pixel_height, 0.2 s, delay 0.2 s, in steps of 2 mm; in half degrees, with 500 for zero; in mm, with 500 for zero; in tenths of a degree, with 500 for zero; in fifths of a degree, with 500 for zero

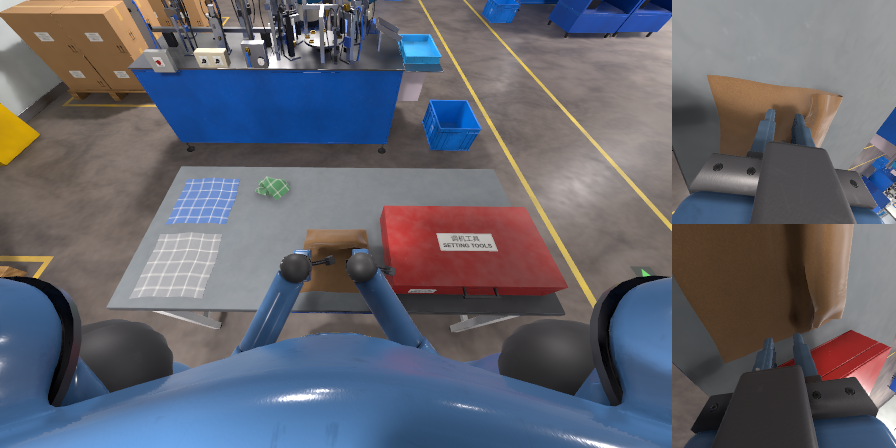R 85 745 302, 9 91 42, 0 -42 91, 27. L -103 747 301, 0 91 42, 0 -42 91, 26. Base. Head 0 58. Camera 1616, 0 85 53, 100 0 0

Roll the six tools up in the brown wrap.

R359272435476498505505 L305272435476500500503 B500500500
